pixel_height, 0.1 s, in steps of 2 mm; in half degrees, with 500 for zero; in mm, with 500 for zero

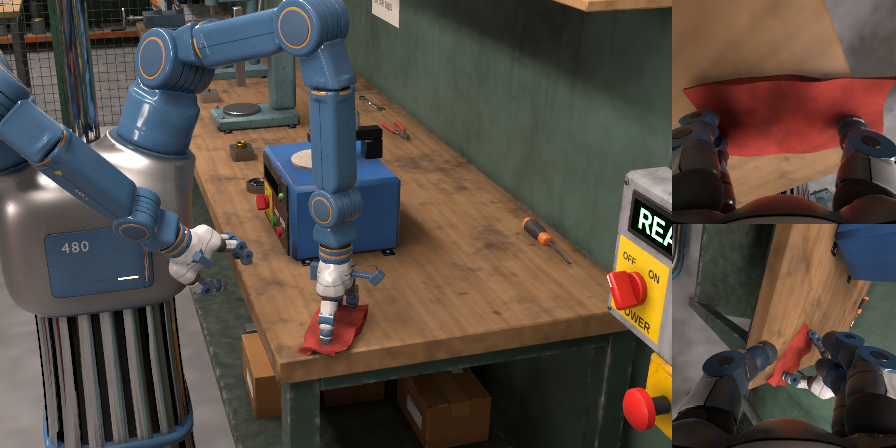R -202 725 1457, 57 71 41, 57 -71 42, 39, tips 0 -18 116, 15 44 118, -15 44 118. L -1 803 1444, 0 100 -1, -25 -1 -97, 112, tips 0 63 119, 15 -70 117, -15 -71 117. Camera 1682, 0 40 92, 100 0 0

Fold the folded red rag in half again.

R223273478500500500500t500499501i500500500m500500500 L334319437502503500499t500500501i500501500m501501500
